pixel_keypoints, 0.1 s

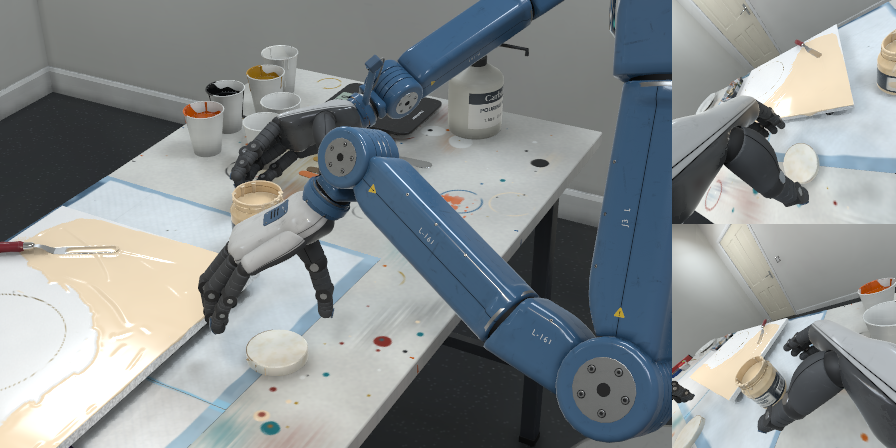R -92 -72 1890, -30 81 -50, -94 -16 31, 135, tips 21 -12 176, 30 144 178, 6 145 178, -18 146 173, -39 139 150. L -88 117 1577, 3 85 52, 100 -2 -2, 125, tips 21 7 176, 30 -139 178, 6 -140 178, -18 -141 173, -39 -140 149. Camera 1004, -3 -85 -52

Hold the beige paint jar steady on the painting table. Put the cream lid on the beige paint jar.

R462368494481460494399440494t500500500i500500500m500500500r500500500l500505497 L434531505t500500500i500500500m500499500r500501500l500500500
